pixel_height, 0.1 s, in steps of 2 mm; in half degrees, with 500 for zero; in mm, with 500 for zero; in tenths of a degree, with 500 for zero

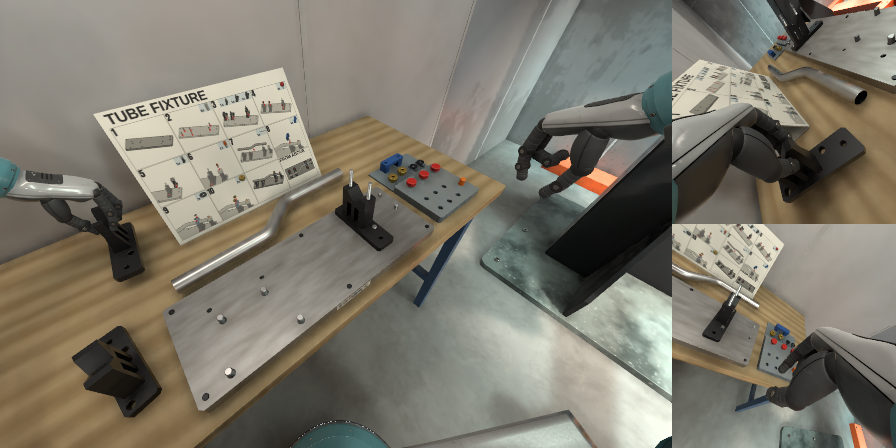R 299 240 302, -1 100 0, -34 0 94, 14, tips 15 26 124, 15 68 126, 6 44 74. L -463 381 336, 0 100 -1, -78 0 -62, 10, tips 15 -33 124, 25 -58 126, 7 -59 125. Base. Camera 1337, 0 75 67, 100 0 0

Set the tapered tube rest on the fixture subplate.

R535180549500500500499t500500500i500500500m500500500 L103224479500500500490t502479493i497511496m499510495 B500500500
